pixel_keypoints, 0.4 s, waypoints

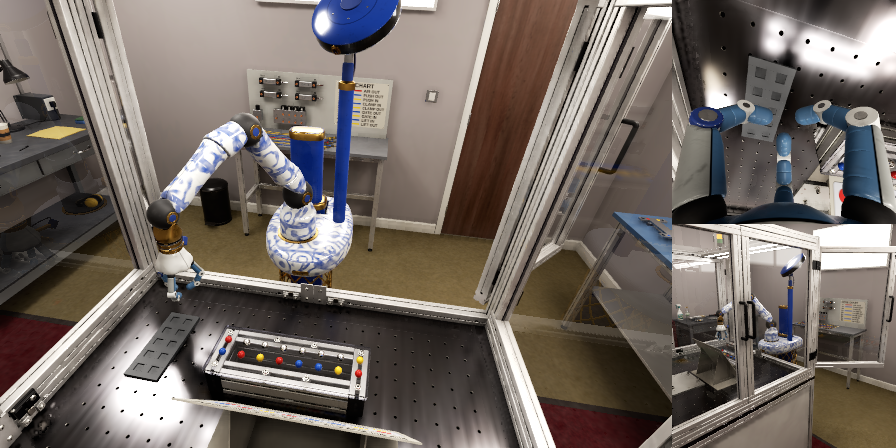R -438 192 964, -5 86 50, 91 25 -33, 29, tips 0 -22 133, 20 11 133, -20 11 133. Base. Camera 1682, 5 -85 -52

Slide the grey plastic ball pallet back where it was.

R336558530329606522350622492t500474514i523513514m477513514 B500500501
